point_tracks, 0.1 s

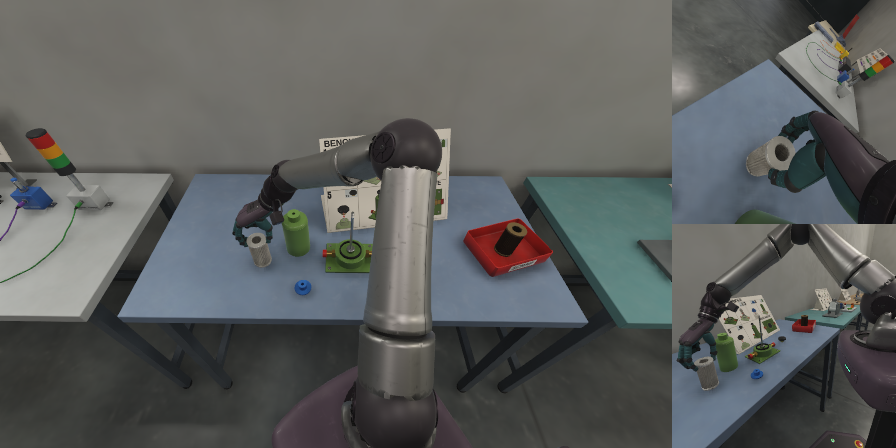R -225 46 834, 0 68 73, -100 6 -6, 44, tips 15 16 124, 24 76 125, 6 75 125, -10 40 62, -21 40 56. Base. Camera 742, 0 -68 -73
0: (246.2, 208.7, 0.746)
1: (267.0, 238.4, 0.836)
2: (243.9, 239.9, 0.832)
3: (0.015, 0.016, 0.124)
4: (0.024, 0.076, 0.125)
5: (0.006, 0.075, 0.125)
6: (-0.010, 0.040, 0.062)
7: (-0.021, 0.040, 0.056)
base: (0.000, 0.000, 0.000)

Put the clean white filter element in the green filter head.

0: (244.0, 201.9, 0.728)
1: (262.7, 233.2, 0.817)
2: (244.6, 234.4, 0.814)
3: (0.016, 0.040, 0.119)
4: (0.023, 0.063, 0.124)
5: (0.006, 0.062, 0.122)
6: (-0.010, 0.040, 0.059)
7: (-0.021, 0.040, 0.054)
